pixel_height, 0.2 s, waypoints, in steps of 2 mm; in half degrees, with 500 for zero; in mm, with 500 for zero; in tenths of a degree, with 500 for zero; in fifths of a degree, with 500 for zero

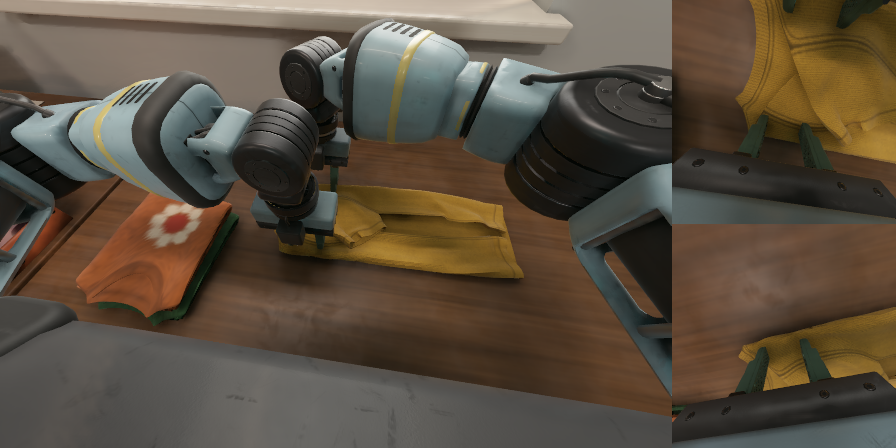R -33 352 326, -1 100 -7, 99 0 -15, 44. L -55 354 197, 1 100 7, 99 0 -14, 44. Base. Head 8 57. Camera 1115, 0 84 55, 100 0 0

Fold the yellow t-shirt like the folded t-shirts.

R320185381 L305239380 E499500
